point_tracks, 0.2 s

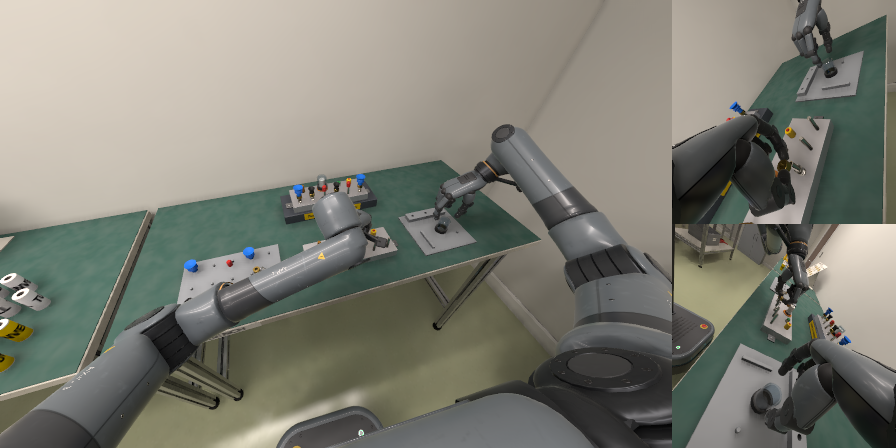R 339 -31 685, -4 72 70, -100 0 -5, 33, tips 17 13 124, 27 80 125, 6 44 75, -13 40 66. L 60 51 608, 2 68 73, -39 68 -62, 4, tips 16 -30 108, 25 -57 110, 6 -44 63, -13 -42 57. Base. Head -14 45. Camera 534, 0 -71 -71
0: (463.2, 179.5, 0.601)
1: (454.5, 213.0, 0.686)
2: (437.6, 212.9, 0.683)
3: (0.017, 0.013, 0.124)
4: (0.027, 0.080, 0.125)
5: (0.006, 0.044, 0.075)
6: (-0.013, 0.040, 0.066)
10: (359.9, 209.4, 0.520)
11: (355.8, 245.0, 0.600)
12: (358.8, 238.4, 0.615)
13: (0.016, -0.030, 0.108)
14: (0.025, -0.057, 0.110)
15: (0.006, -0.044, 0.063)
16: (-0.013, -0.042, 0.057)
base: (0.000, 0.000, 0.000)
head: (-0.239, 0.784)

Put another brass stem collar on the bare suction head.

0: (463.1, 179.6, 0.601)
1: (454.4, 213.0, 0.686)
2: (437.7, 212.9, 0.684)
3: (0.017, 0.012, 0.124)
6: (-0.013, 0.040, 0.067)
10: (360.8, 210.0, 0.520)
11: (356.4, 244.5, 0.602)
12: (358.9, 239.1, 0.615)
13: (0.018, -0.035, 0.106)
14: (0.024, -0.053, 0.107)
